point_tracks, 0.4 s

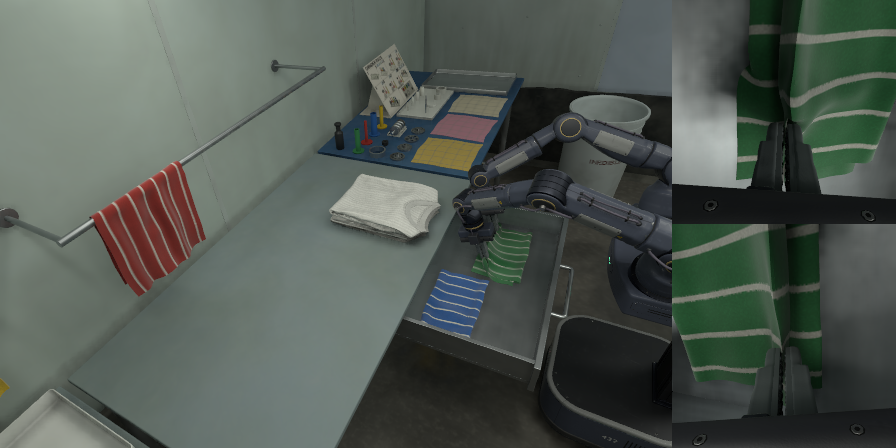R 601 12 1549, 42 81 41, -77 8 64, 2. L 522 107 1443, 42 81 40, 77 -8 -64, 2. Base. Camera 1772, -11 -78 -61
0: (485.6, 199.7, 1.501)
1: (497.2, 226.0, 1.542)
2: (491.1, 226.5, 1.557)
10: (473.8, 225.8, 1.394)
11: (486.5, 253.4, 1.436)
12: (480.2, 253.6, 1.450)
base: (0.000, 0.000, 0.000)

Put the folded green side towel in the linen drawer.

0: (484.1, 201.5, 1.506)
1: (496.1, 227.5, 1.548)
2: (489.6, 227.9, 1.563)
10: (472.3, 227.2, 1.400)
11: (484.7, 254.6, 1.442)
12: (479.1, 254.8, 1.455)
